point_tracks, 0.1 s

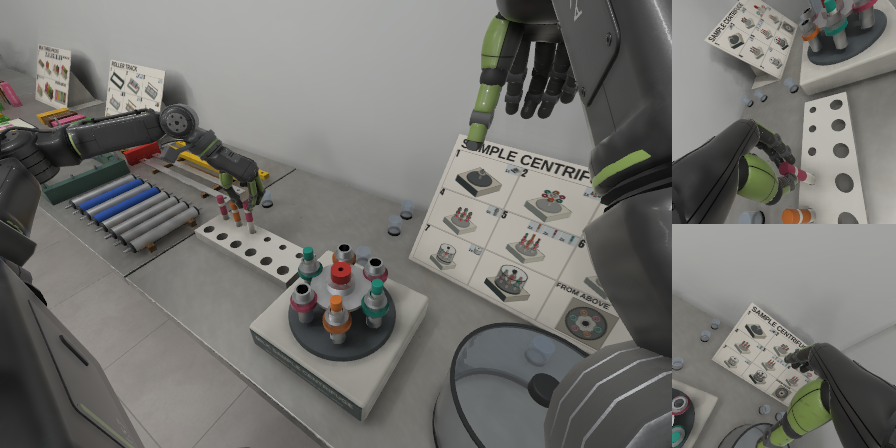R 171 -109 334, 3 78 62, 67 -48 57, 96, tips 15 -12 123, 21 106 124, 4 106 125, -13 107 122, -28 104 102. L -214 -48 763, 3 78 62, -100 -3 9, 10, tips 15 -33 124, 24 -57 125, 6 -58 125, -10 -41 59, -21 -40 54. Base. Camera 550, -3 -78 -62
0: (541.9, -26.9, 0.259)
1: (475.4, 136.7, 0.301)
2: (517.8, 104.2, 0.367)
3: (0.015, -0.012, 0.123)
4: (0.021, 0.106, 0.124)
5: (0.004, 0.106, 0.125)
6: (-0.013, 0.107, 0.122)
7: (-0.028, 0.104, 0.102)
10: (233.9, 157.1, 0.688)
11: (239.2, 202.7, 0.764)
12: (251.2, 203.1, 0.762)
13: (0.015, -0.033, 0.124)
14: (0.024, -0.057, 0.125)
15: (0.006, -0.058, 0.125)
16: (-0.010, -0.041, 0.059)
17: (-0.021, -0.040, 0.054)
base: (0.000, 0.000, 0.000)

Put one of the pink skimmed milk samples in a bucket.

0: (542.1, -26.9, 0.259)
1: (475.5, 136.8, 0.301)
2: (517.9, 104.2, 0.367)
10: (232.4, 149.0, 0.677)
11: (239.8, 196.2, 0.752)
12: (248.1, 196.4, 0.751)
13: (0.016, -0.045, 0.120)
14: (0.023, -0.050, 0.122)
15: (0.006, -0.052, 0.123)
16: (-0.010, -0.041, 0.058)
17: (-0.021, -0.041, 0.052)
